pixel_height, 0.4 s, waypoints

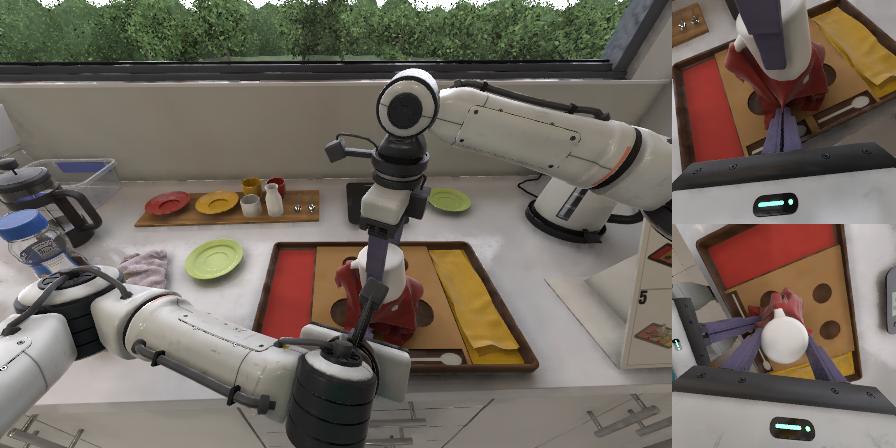R 80 338 303, 0 100 -2, 46 2 89, 76. L 47 434 233, 20 76 62, 95 0 -30, 2. Base. Head -3 39. Camera 466, 0 63 78, 100 0 0

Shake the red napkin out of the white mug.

R382264127502501500491 L361339024495500502498 B500500500
